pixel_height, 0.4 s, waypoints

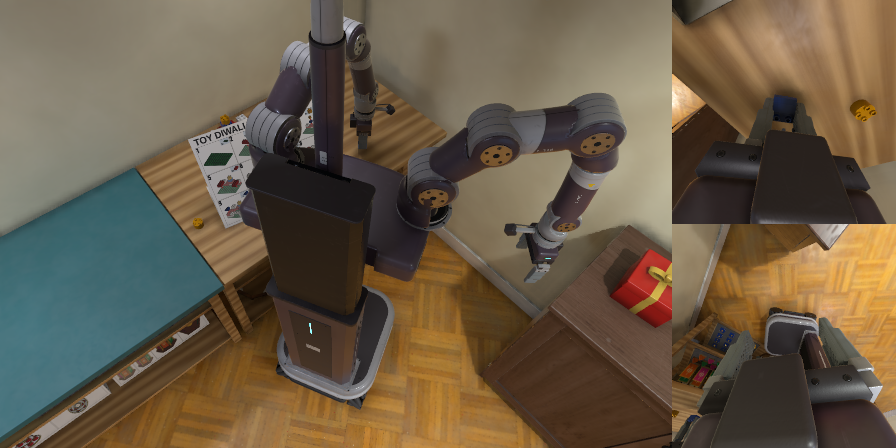R 517 1017 551, 0 100 0, -4 0 -100, 94. L 96 1095 1071, 1 100 -1, 2 1 100, 30. Base. Camera 1148, 0 83 55, 100 0 0

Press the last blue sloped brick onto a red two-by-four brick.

R526261131500500500500 L333116085501478501470 B500500500
